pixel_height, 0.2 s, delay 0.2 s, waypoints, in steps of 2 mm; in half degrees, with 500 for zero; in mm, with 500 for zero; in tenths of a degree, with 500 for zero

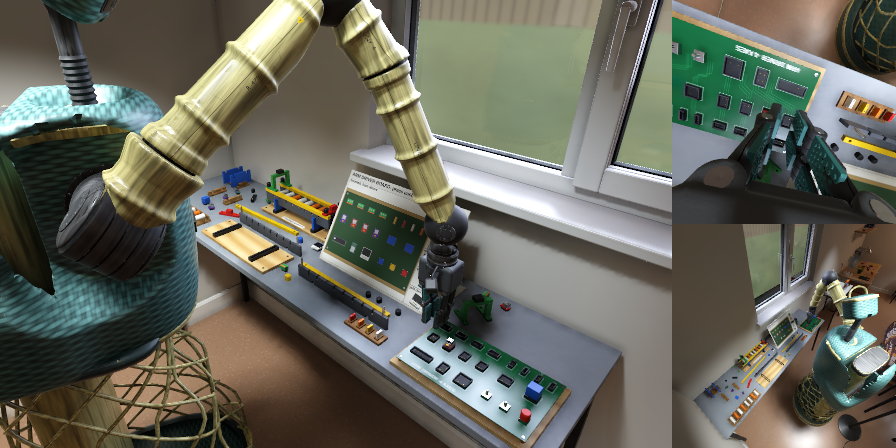R 219 661 807, 1 100 1, -72 0 69, 17. Base. Camera 1515, 0 47 88, 100 1 0

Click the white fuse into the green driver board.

R393307426499503502500 B500500500
